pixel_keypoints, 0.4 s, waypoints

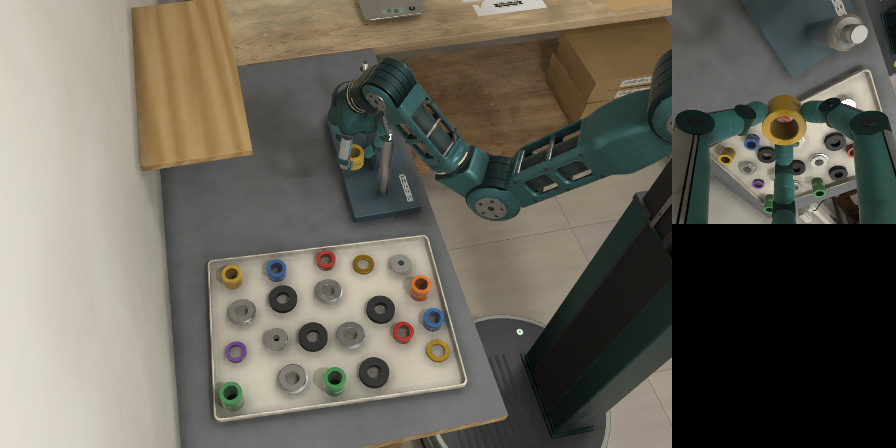R 33 -135 1191, -2 54 84, 62 66 -42, 35, tips 0 -25 152, 22 13 152, -23 13 152. Base. Camera 1124, 2 -56 -83

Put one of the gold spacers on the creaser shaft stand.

R551281484540341484551363486t500507497i491495496m509495496 B500500500
